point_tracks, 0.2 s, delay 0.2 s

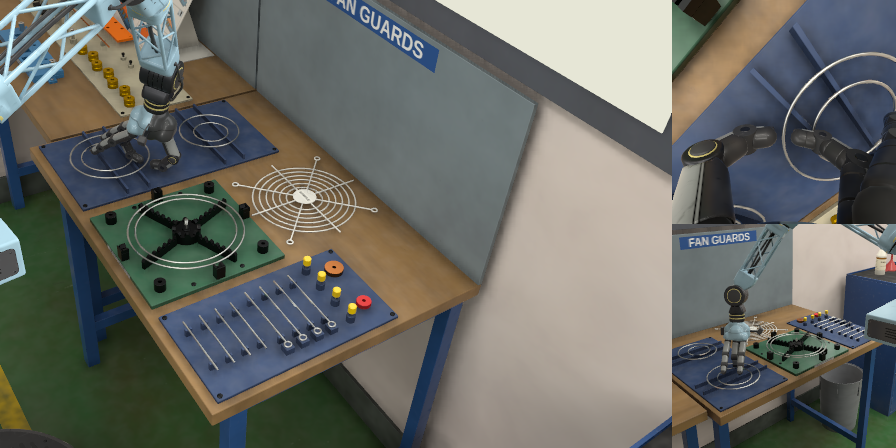R -484 -153 1934, -29 72 63, -94 -33 -5, 17, tips 0 -21 158, 30 125 157, 0 19 160, -30 125 157. Camera 1164, 11 -77 -63
0: (151.7, 125.2, 1.859)
1: (152.3, 165.3, 1.935)
2: (138.6, 160.5, 1.933)
3: (0.000, -0.021, 0.158)
4: (0.030, 0.125, 0.157)
5: (0.000, 0.019, 0.160)
6: (-0.030, 0.125, 0.157)

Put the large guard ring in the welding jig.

0: (151.6, 125.2, 1.858)
1: (150.5, 164.6, 1.935)
2: (140.3, 161.1, 1.933)
3: (0.000, -0.016, 0.158)
5: (0.000, 0.014, 0.160)
